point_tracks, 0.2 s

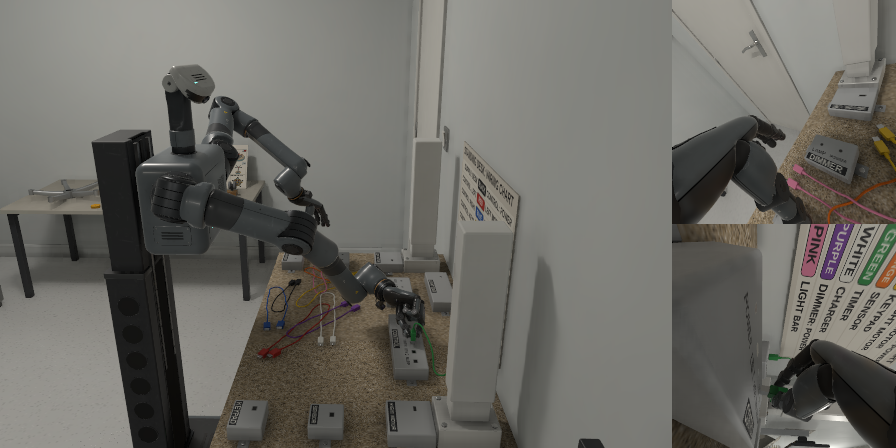R 202 282 1401, 0 72 -69, 94 -23 -24, 0, tips 18 35 124, 24 56 125, 6 45 64, -14 43 57. L -74 14 1930, 10 96 28, -58 28 -76, 96, tips 17 13 122, 29 -106 123, 6 -107 125, -18 -107 121. Base. Camera 808, 0 -94 -34
0: (407.8, 293.3, 1.484)
1: (408.2, 331.1, 1.403)
2: (415.7, 329.7, 1.398)
3: (0.018, 0.035, 0.124)
4: (0.024, 0.056, 0.125)
5: (0.006, 0.045, 0.064)
6: (-0.014, 0.043, 0.057)
10: (310.8, 194.5, 1.897)
11: (304.5, 231.5, 1.886)
12: (324.1, 222.3, 1.974)
13: (0.017, 0.013, 0.122)
14: (0.029, -0.106, 0.123)
15: (0.006, -0.107, 0.125)
16: (-0.018, -0.107, 0.121)
base: (0.000, 0.000, 0.000)

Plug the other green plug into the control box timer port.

0: (407.8, 294.0, 1.486)
1: (408.3, 331.8, 1.405)
2: (415.8, 330.4, 1.400)
3: (0.028, 0.072, 0.105)
4: (0.022, 0.019, 0.102)
6: (-0.013, 0.043, 0.057)
10: (310.8, 194.6, 1.897)
11: (304.5, 231.5, 1.886)
12: (324.1, 222.3, 1.974)
